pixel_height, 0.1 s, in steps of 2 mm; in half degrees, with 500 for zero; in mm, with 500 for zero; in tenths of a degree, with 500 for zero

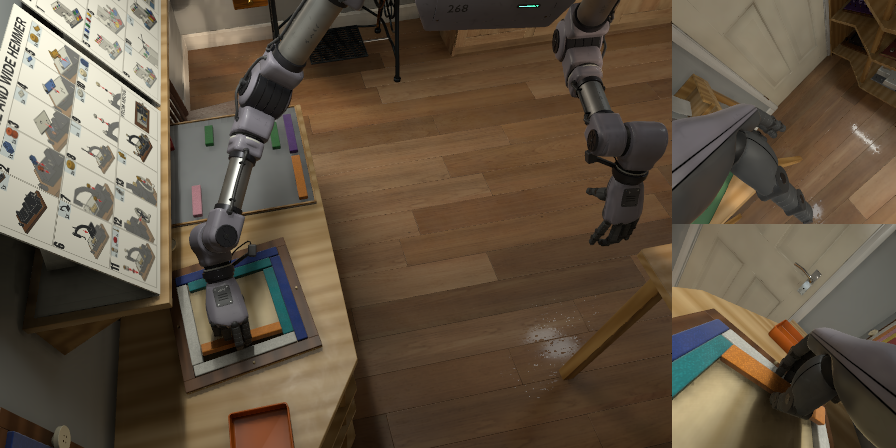R -230 1040 428, 1 95 -30, 35 -29 -89, 21, tips 14 27 124, 22 63 125, 5 63 125, -12 41 61, -27 39 54. L 565 966 679, -1 92 38, -3 -38 92, 96, tips 15 12 123, 26 -105 124, 5 -106 125, -16 -106 122, -40 -102 103. Base. Camera 1881, -2 82 57, 100 3 0

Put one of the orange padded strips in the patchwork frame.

R242336418502500495485t501506499i500496499m500497499r500500500l500500500 L593215458 B500500500
